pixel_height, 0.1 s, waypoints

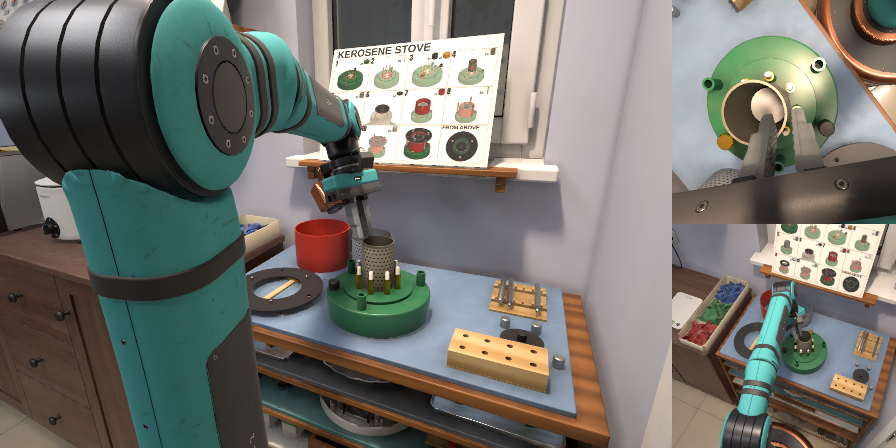R 47 252 728, 20 94 -27, -79 0 -61, 16. Camera 449, -1 31 95, 100 3 0

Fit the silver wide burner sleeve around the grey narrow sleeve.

R356222197503458502503
